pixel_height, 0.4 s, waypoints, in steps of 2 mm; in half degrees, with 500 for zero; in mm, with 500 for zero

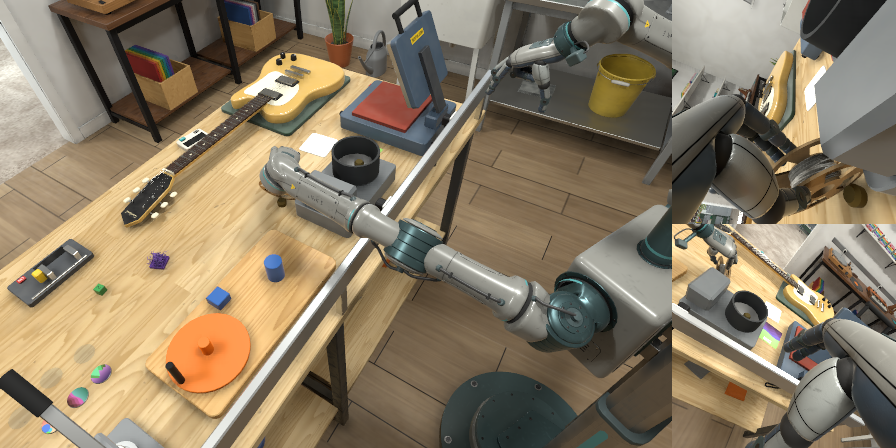R 358 532 806, 0 100 0, -78 0 63, 93, tips 15 -10 122, 24 103 119, 6 105 123, -8 32 79, -18 32 70. L -172 800 882, -33 88 34, -26 26 -93, 29, tips 16 -16 122, 24 -61 122, 7 -61 124, -8 -29 64, -17 -31 56. Camera 1782, -3 75 66, 100 4 0

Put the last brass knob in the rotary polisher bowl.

R515096625t500500500i500500500m500500500r500500500l500500500 L276180491500496500486t502465488i496518494m499519490r500500499l500500501
